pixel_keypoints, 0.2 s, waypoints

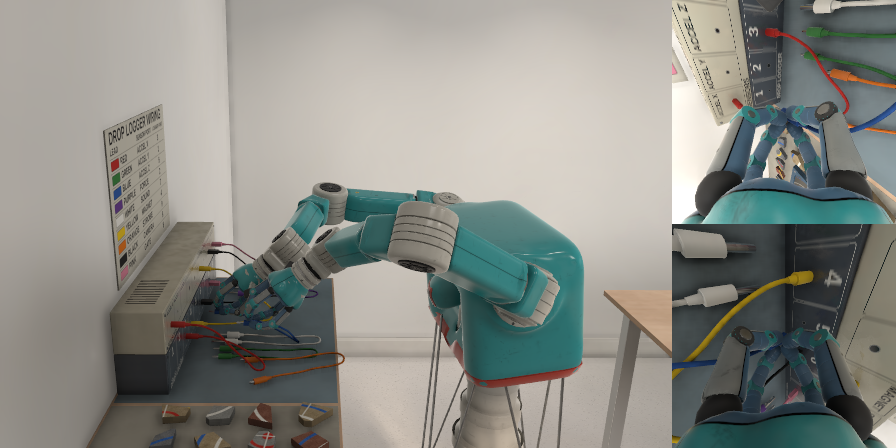R -262 189 1418, -75 64 18, -48 -71 52, 2, tips 0 -11 120, 7 0 117, 0 5 117, -14 0 121. L -167 183 1221, -77 62 11, 37 30 88, 5, tips 0 12 120, 5 0 117, 0 -6 117, -13 0 121. Base. Camera 650, 2 -96 -29

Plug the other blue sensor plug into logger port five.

R422573500385626501383619499t500510494i490500493m500491494r520500488 L461582499416640498412636502t500491495i491500495m500510494r517500489 B500500500
